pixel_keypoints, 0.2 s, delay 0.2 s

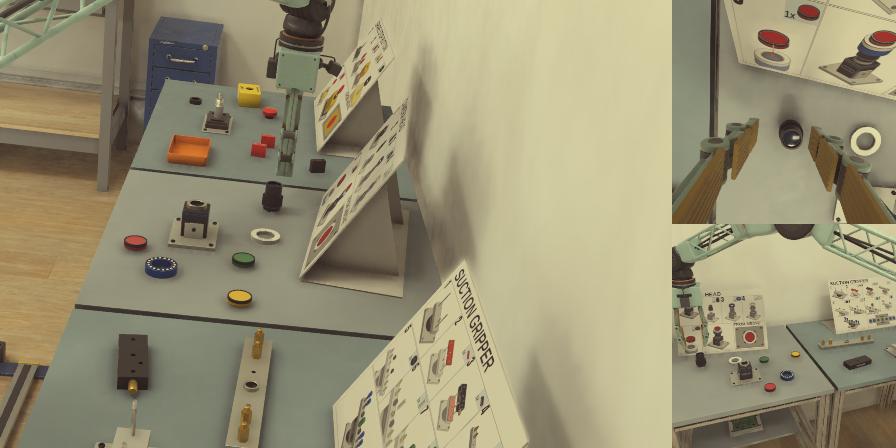R -103 -137 2127, -14 91 40, -1 40 -92, 70. Camera 856, 14 -91 -40

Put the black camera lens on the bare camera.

R449331497444402498441425498
